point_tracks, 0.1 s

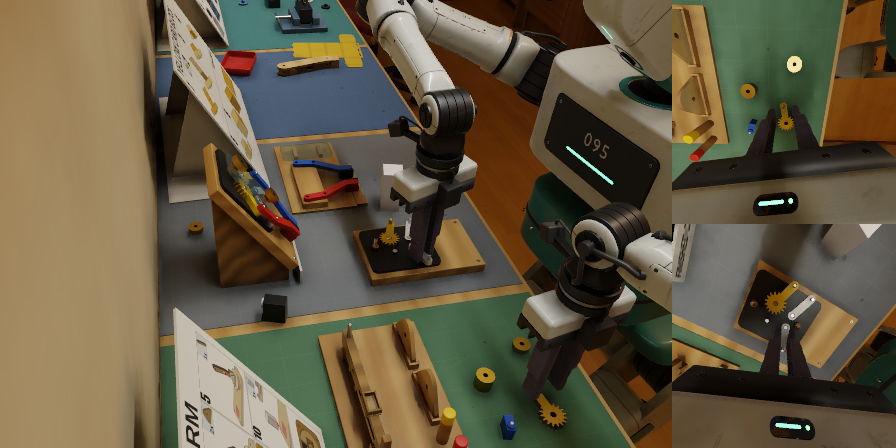R 142 44 999, -5 77 64, 84 -32 44, 12. L 279 212 804, -5 77 64, 92 -22 33, 30. Base. Camera 700, 5 -77 -64
0: (431.2, 191.5, 0.922)
1: (413.0, 252.6, 0.992)
2: (427.8, 246.1, 1.006)
10: (570.4, 321.6, 0.728)
11: (558.5, 375.9, 0.812)
12: (528.5, 387.2, 0.796)
base: (0.000, 0.000, 0.000)

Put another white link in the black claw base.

0: (431.2, 192.4, 0.923)
1: (415.7, 252.1, 0.995)
2: (425.0, 248.0, 1.004)
